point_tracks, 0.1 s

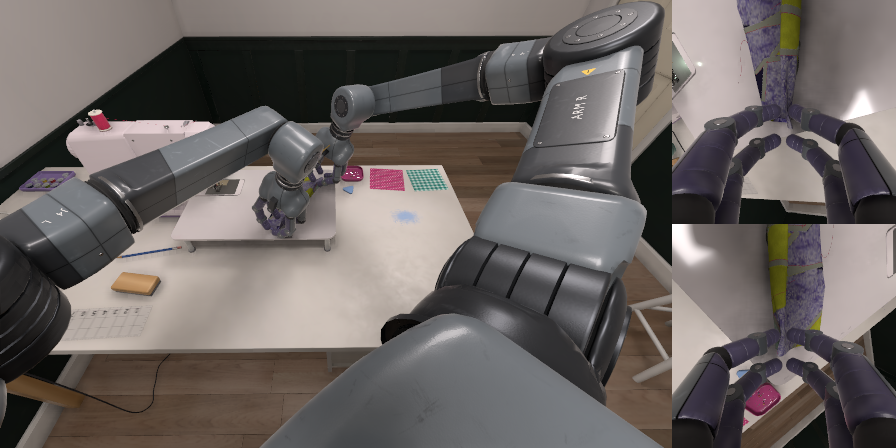R -48 -150 856, -33 50 80, -82 -57 2, 7, tips 22 -13 175, 22 13 175, -22 12 175, -22 -12 175. L -157 -3 721, -32 50 80, 82 58 -3, 8, tips 22 14 175, 22 -13 175, -22 -13 175, -22 13 175. Camera 1381, 0 -68 -73
0: (331.8, 147.7, 0.760)
1: (323.1, 177.8, 0.856)
2: (316.0, 172.9, 0.857)
3: (0.022, -0.013, 0.175)
4: (0.022, 0.013, 0.175)
5: (-0.022, 0.012, 0.175)
6: (-0.022, -0.012, 0.175)
10: (283.4, 195.4, 0.625)
11: (280.0, 224.9, 0.721)
12: (271.3, 218.7, 0.722)
13: (0.022, 0.014, 0.175)
14: (0.022, -0.013, 0.175)
15: (-0.022, -0.013, 0.175)
16: (-0.022, 0.013, 0.175)

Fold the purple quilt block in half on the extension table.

0: (328.2, 138.5, 0.745)
1: (326.2, 174.0, 0.837)
2: (311.8, 165.2, 0.842)
3: (0.022, -0.028, 0.176)
4: (0.022, 0.028, 0.176)
5: (-0.022, 0.028, 0.176)
6: (-0.022, -0.028, 0.176)
10: (277.7, 185.3, 0.609)
11: (282.4, 221.4, 0.702)
12: (265.6, 210.6, 0.707)
13: (0.022, 0.028, 0.176)
14: (0.022, -0.028, 0.176)
15: (-0.022, -0.028, 0.176)
16: (-0.022, 0.028, 0.176)
